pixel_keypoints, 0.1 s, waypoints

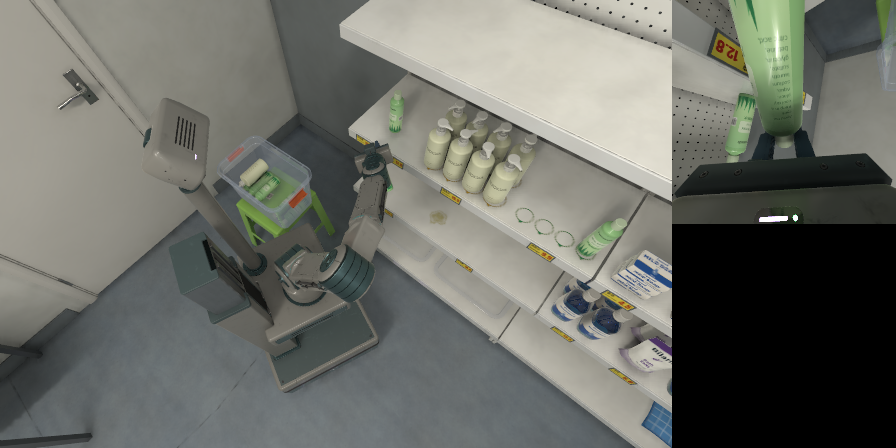R 120 -257 1170, 3 -57 82, -92 30 24, 24. Base. Camera 1890, -9 -46 -88

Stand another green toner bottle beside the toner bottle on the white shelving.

R542415480547389480542391477 B500500500
